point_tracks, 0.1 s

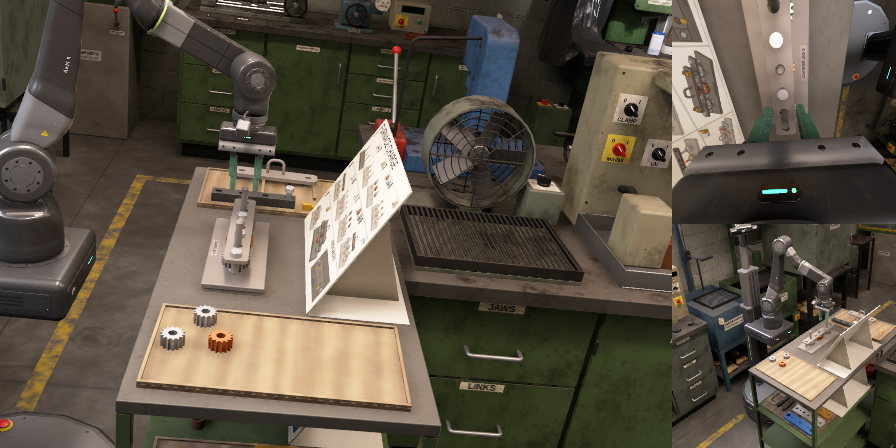R -187 -83 1575, -13 91 41, -99 -10 -9, 35. Base. Camera 737, 13 -90 -41
0: (248.2, 126.2, 1.526)
1: (256.8, 183.9, 1.577)
2: (229.9, 181.1, 1.572)
base: (0.000, 0.000, 0.000)

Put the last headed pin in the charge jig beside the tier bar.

0: (249.4, 120.0, 1.527)
1: (257.8, 177.9, 1.578)
2: (230.9, 175.0, 1.573)
base: (0.000, 0.000, -0.001)
